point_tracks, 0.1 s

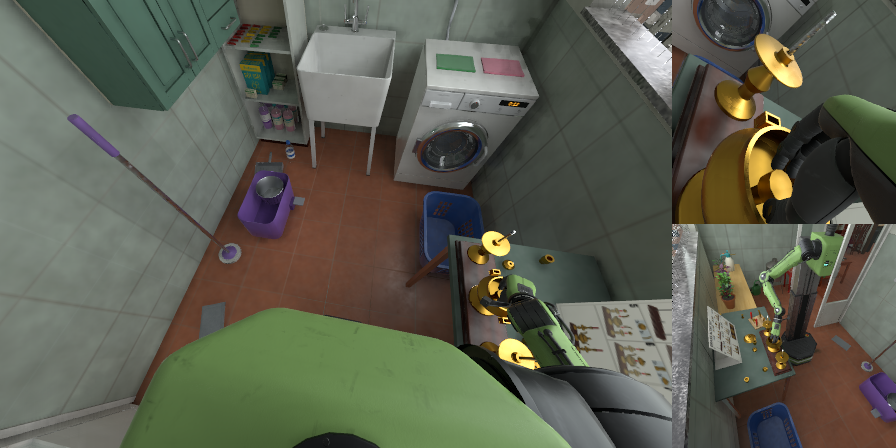R 514 218 691, 22 51 83, 54 -77 33, 27, tips 15 27 124, 24 67 126, 6 70 125, -10 40 66. Base. Camera 886, 0 -48 -88
0: (519.6, 282.4, 0.591)
1: (499.4, 300.5, 0.683)
2: (503.9, 287.0, 0.698)
3: (0.015, 0.027, 0.124)
4: (0.024, 0.067, 0.126)
5: (0.006, 0.070, 0.125)
6: (-0.010, 0.040, 0.066)
base: (0.000, 0.000, 0.000)

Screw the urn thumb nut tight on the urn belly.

0: (515.9, 283.8, 0.594)
1: (500.3, 301.1, 0.685)
2: (501.8, 286.5, 0.702)
3: (0.015, 0.026, 0.124)
4: (0.023, 0.070, 0.125)
5: (0.006, 0.066, 0.125)
